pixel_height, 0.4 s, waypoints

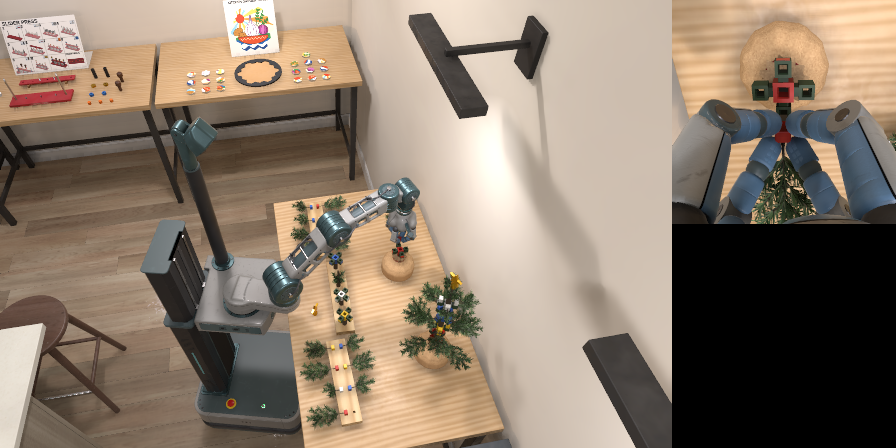R 234 1477 1145, 0 100 0, -81 0 58, 13, tips 0 -16 157, 16 0 157, 0 16 157, -17 0 157. Base. Camera 1665, -1 77 63, 100 1 0

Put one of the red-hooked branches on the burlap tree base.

R399237184500502500487t500508496i490502495m501490495r513502494 B500500500
